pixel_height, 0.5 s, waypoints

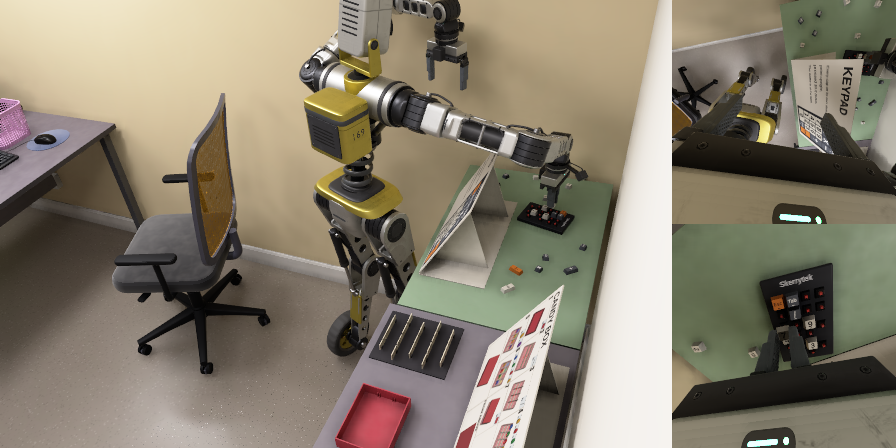R 534 1142 1484, 0 100 0, -63 0 -78, 15. L 236 775 1642, 0 100 0, 67 0 -75, 110. Base. Camera 1197, -8 61 79, 99 12 0

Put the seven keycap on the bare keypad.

R551205038500500500515 L446080422 B500500500
